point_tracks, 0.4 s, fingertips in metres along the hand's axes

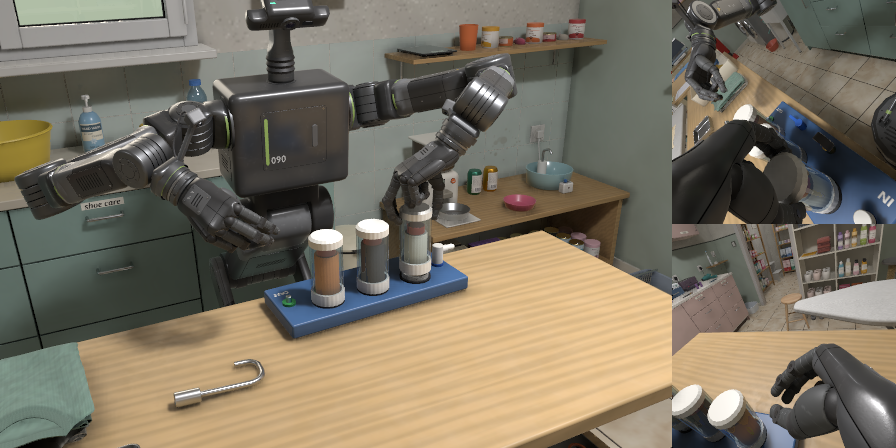R -111 11 989, 72 45 53, 41 34 -85, 6, tips 15 36 124, 24 58 126, 6 58 126, -10 41 66, -22 39 59. L 141 -17 1115, 3 92 39, 99 -9 13, 50, tips 14 -13 124, 24 -77 126, 6 -78 126, -10 -42 56, -22 -42 51. Camera 576, -3 -92 -39
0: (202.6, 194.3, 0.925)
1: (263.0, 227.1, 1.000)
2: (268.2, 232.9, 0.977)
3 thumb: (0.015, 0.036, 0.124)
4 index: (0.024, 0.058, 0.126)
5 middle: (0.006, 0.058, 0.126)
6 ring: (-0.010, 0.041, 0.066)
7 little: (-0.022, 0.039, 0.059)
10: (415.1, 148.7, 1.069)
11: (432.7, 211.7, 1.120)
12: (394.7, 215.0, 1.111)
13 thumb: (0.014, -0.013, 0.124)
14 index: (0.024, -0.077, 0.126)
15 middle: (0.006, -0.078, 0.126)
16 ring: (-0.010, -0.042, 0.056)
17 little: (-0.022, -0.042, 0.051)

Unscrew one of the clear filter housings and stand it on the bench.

0: (203.3, 195.1, 0.926)
1: (263.5, 227.9, 1.000)
2: (268.8, 233.8, 0.978)
5 middle: (0.006, 0.058, 0.125)
6 ring: (-0.010, 0.040, 0.067)
7 little: (-0.021, 0.039, 0.060)
10: (416.0, 149.7, 1.069)
11: (427.8, 211.6, 1.126)
12: (401.0, 217.1, 1.105)
13 thumb: (0.016, -0.035, 0.120)
14 index: (0.023, -0.066, 0.123)
15 middle: (0.006, -0.067, 0.123)
16 ring: (-0.011, -0.043, 0.056)
17 little: (-0.021, -0.041, 0.051)
